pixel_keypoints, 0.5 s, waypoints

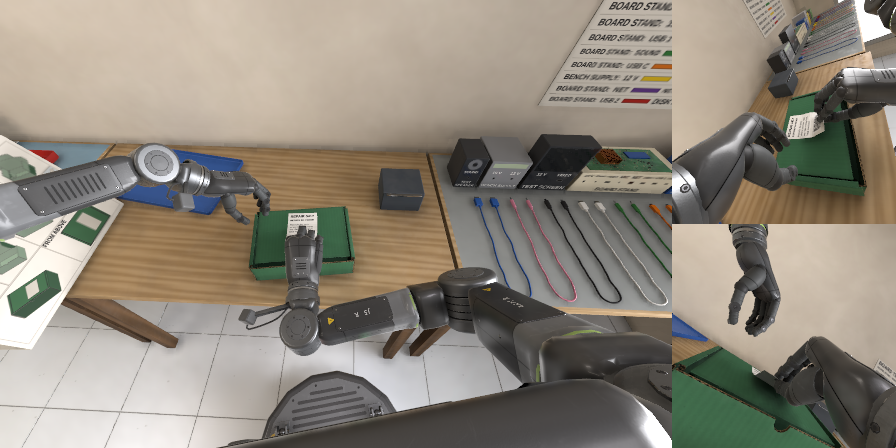R -87 37 637, -4 -30 95, -3 -95 -30, 0, tips 15 39 124, 21 50 126, 4 50 124, -12 46 121, -27 49 109. L -190 -21 629, 17 63 76, -83 51 -24, 30, tips 15 -24 125, 21 -69 125, 4 -69 125, -13 -70 121, -28 -72 109. Base. Head -9 51. Camera 1414, 0 -61 -79

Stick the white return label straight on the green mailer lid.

R457554501t500510497i499492497m500497499r500498499l500501500 L449424570447480572464476561t500500500i500500500m500500500r500500500l501500500 B500500500 E501500
